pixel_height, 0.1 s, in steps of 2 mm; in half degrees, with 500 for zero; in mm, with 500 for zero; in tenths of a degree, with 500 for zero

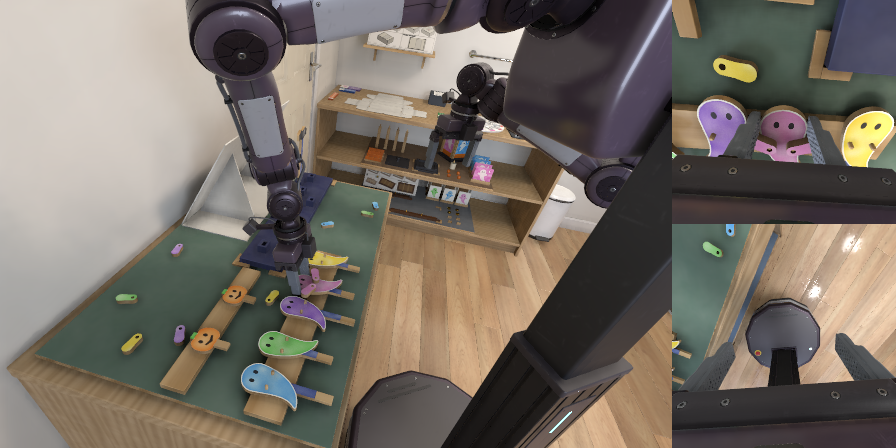R 337 344 826, 0 100 0, 94 0 33, 110. L -19 550 558, 20 98 -4, 24 -1 97, 50. Base. Camera 1383, 6 57 82, 99 -11 0

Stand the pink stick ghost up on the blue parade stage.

R447161520500500500500 L300276420500500500490 B500500500
